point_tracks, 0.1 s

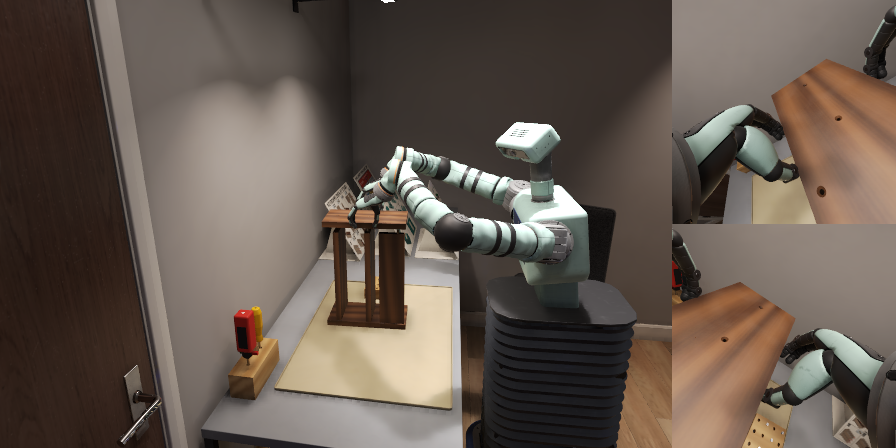R 116 -45 1620, -5 100 6, -96 -7 26, 50, tips 12 8 104, 18 71 105, 3 71 105. L 90 -1 1479, 3 85 53, 100 1 -8, 46, tips 6 -13 104, 13 -72 105, 3 -70 105. Base. Camera 821, -4 -95 -31
0: (371.7, 173.6, 1.612)
1: (380.1, 210.1, 1.611)
2: (359.4, 208.9, 1.629)
3: (0.012, 0.008, 0.104)
4: (0.018, 0.071, 0.105)
5: (0.003, 0.071, 0.105)
10: (364.5, 188.0, 1.416)
11: (375.2, 222.9, 1.476)
12: (353.8, 222.7, 1.482)
13: (0.006, -0.013, 0.104)
14: (0.013, -0.072, 0.105)
15: (0.003, -0.070, 0.105)
base: (0.000, 0.000, 0.000)

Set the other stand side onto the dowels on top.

0: (372.1, 173.7, 1.607)
1: (380.5, 210.3, 1.604)
2: (359.7, 209.1, 1.622)
3: (0.024, 0.008, 0.104)
4: (0.023, 0.071, 0.105)
5: (0.003, 0.072, 0.105)
10: (365.3, 187.5, 1.420)
11: (376.4, 222.2, 1.481)
12: (354.6, 221.9, 1.487)
13: (0.013, -0.010, 0.104)
14: (0.018, -0.069, 0.105)
